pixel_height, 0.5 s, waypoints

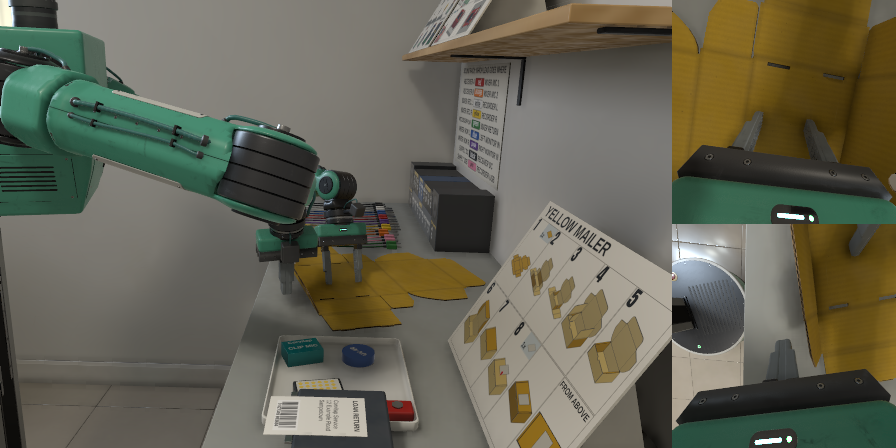R -85 405 1048, -1 98 18, 96 -4 27, 0. L 31 439 1202, 10 94 -34, -96 0 -28, 58. Base. Camera 457, 1 25 97, 100 -3 0

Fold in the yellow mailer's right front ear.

R286287051498500503500 L341282006500500501502 B500500500
